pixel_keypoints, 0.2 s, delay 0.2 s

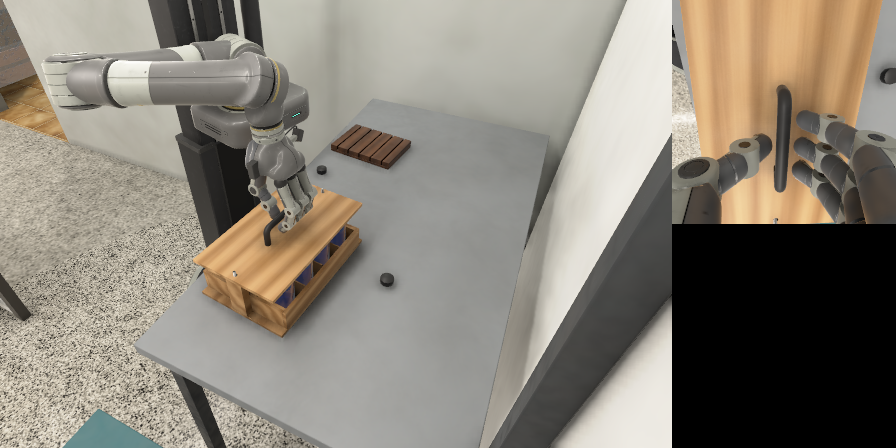R -112 -25 904, 7 78 62, 85 28 -45, 22, tips 0 -25 176, 30 21 179, 0 21 178, -30 21 178. Base. Camera 741, 0 -75 -66

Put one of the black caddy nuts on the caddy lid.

R436399489433467497458480483t500485500i500517500m500518500r500517500 B500500500
